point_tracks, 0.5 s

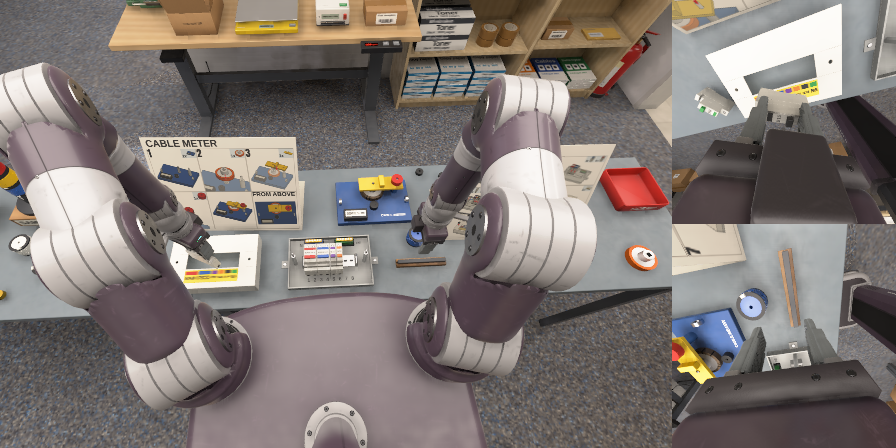R 233 42 846, 0 46 89, 5 89 -46, 55. L -348 64 797, -1 46 89, 91 37 -19, 44. Base. Camera 904, 0 -46 -89
0: (433.6, 217.4, 0.740)
1: (418.8, 226.1, 0.864)
2: (423.7, 251.4, 0.829)
10: (177.9, 226.8, 0.690)
11: (209.0, 252.9, 0.791)
12: (188.1, 243.1, 0.803)
base: (0.000, 0.000, 0.000)

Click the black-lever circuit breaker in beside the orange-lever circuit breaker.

0: (433.8, 217.4, 0.740)
1: (419.0, 226.1, 0.864)
2: (423.9, 251.5, 0.829)
10: (244.9, 217.3, 0.691)
11: (263.5, 247.0, 0.788)
12: (251.0, 232.7, 0.807)
